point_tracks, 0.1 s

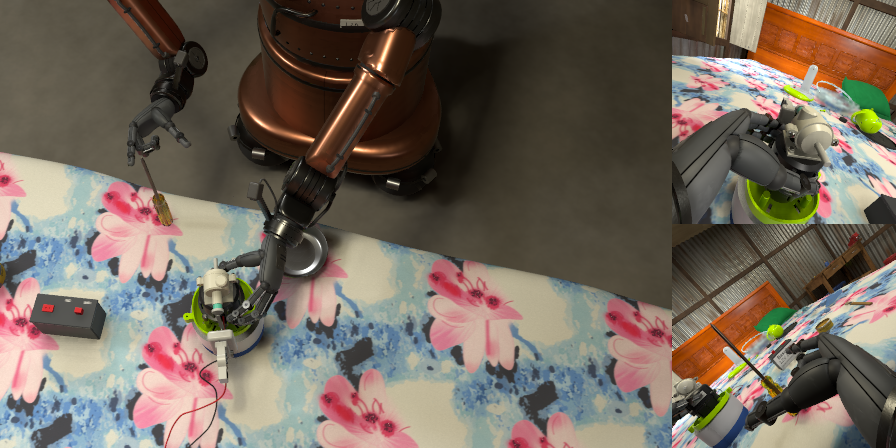R -308 -125 1365, 40 80 -45, -91 34 -21, 61, tips 12 -11 103, 13 89 104, 5 36 62, -9 34 55. L -170 108 1217, -87 47 15, -37 -82 43, 72, tips 13 2 105, 18 -82 106, 3 -82 105, -11 -83 102. Camera 1273, 1 -45 -89
0: (137.1, 100.8, 1.418)
1: (179.5, 143.7, 1.373)
2: (134.7, 158.8, 1.356)
3: (0.012, -0.011, 0.103)
4: (0.013, 0.089, 0.104)
5: (0.005, 0.036, 0.062)
6: (-0.009, 0.034, 0.055)
10: (292.1, 256.6, 1.200)
11: (216.1, 267.4, 1.237)
12: (234.7, 318.5, 1.198)
13: (0.013, 0.002, 0.105)
14: (0.018, -0.082, 0.106)
15: (0.003, -0.082, 0.105)
16: (-0.011, -0.083, 0.102)

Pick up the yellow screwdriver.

0: (137.0, 100.8, 1.418)
1: (179.6, 143.7, 1.373)
2: (134.6, 158.8, 1.356)
3: (0.012, -0.010, 0.103)
6: (-0.009, 0.034, 0.056)
10: (298.8, 253.1, 1.198)
11: (222.4, 263.7, 1.235)
12: (241.4, 315.4, 1.196)
13: (0.012, 0.004, 0.105)
